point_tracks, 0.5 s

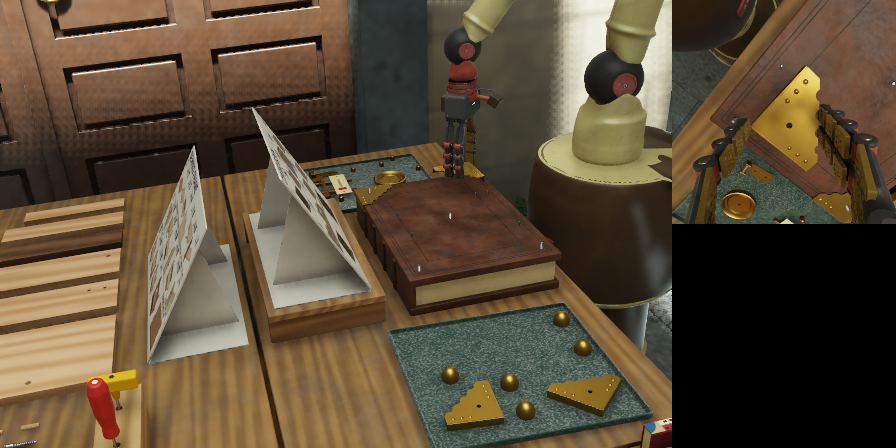R 298 -143 1757, 8 88 46, -53 43 -73, 79. Base. Camera 1720, -7 -88 -46
0: (461.5, 114.0, 1.701)
1: (469.9, 154.8, 1.793)
2: (452.7, 170.3, 1.721)
base: (0.000, 0.000, 0.000)

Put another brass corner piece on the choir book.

0: (468.9, 110.2, 1.750)
1: (476.2, 150.6, 1.839)
2: (460.7, 164.6, 1.771)
